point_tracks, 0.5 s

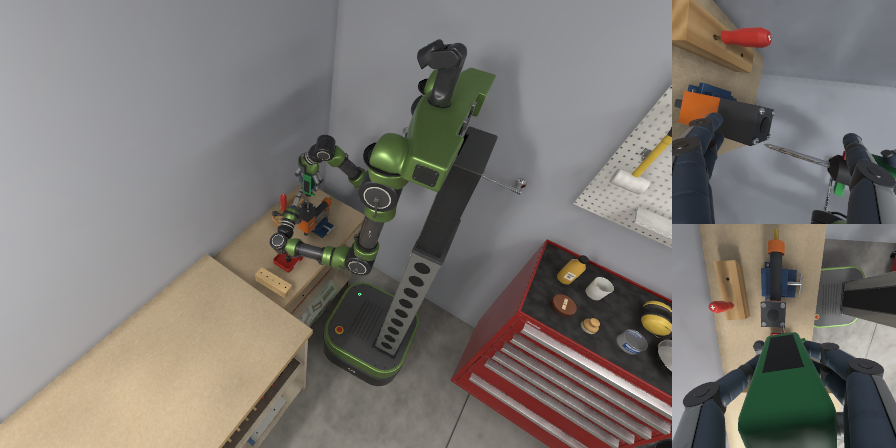R -118 -165 1563, -6 66 74, 89 38 -27, 36, tips 0 -26 144, 12 27 146, -12 28 147. L -163 -83 1638, 22 -46 86, 16 -85 -49, 126, tips 0 75 146, 12 -74 146, -12 -74 147. Base. Camera 2218, 8 -65 -76
0: (307.7, 162.3, 1.474)
1: (301.9, 182.1, 1.571)
2: (313.2, 186.7, 1.556)
3: (0.000, -0.026, 0.144)
4: (0.012, 0.027, 0.146)
5: (-0.012, 0.028, 0.147)
10: (289.8, 216.3, 1.534)
11: (300.5, 189.9, 1.602)
12: (296.8, 218.6, 1.674)
13: (0.000, 0.075, 0.146)
14: (0.012, -0.074, 0.146)
15: (-0.012, -0.074, 0.147)
base: (0.000, 0.000, 0.000)

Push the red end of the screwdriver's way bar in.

0: (307.6, 162.2, 1.474)
1: (303.3, 182.6, 1.569)
2: (311.6, 186.0, 1.558)
3: (0.000, 0.000, 0.134)
4: (0.012, 0.007, 0.140)
5: (-0.012, 0.005, 0.140)
10: (284.0, 216.4, 1.531)
11: (295.0, 189.9, 1.598)
12: (291.5, 218.6, 1.670)
15: (-0.012, -0.074, 0.146)
